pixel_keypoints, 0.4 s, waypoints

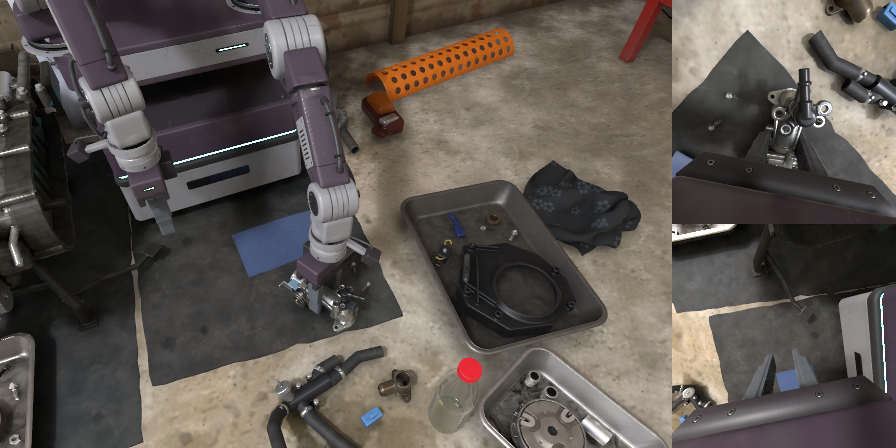R -305 -8 837, 0 65 76, -41 -70 59, 30. L -25 145 914, -8 70 71, -63 51 -58, 37. Camera 813, 0 -65 -76

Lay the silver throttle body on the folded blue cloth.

R309417500333505500327478500 L490530464478605470494583464
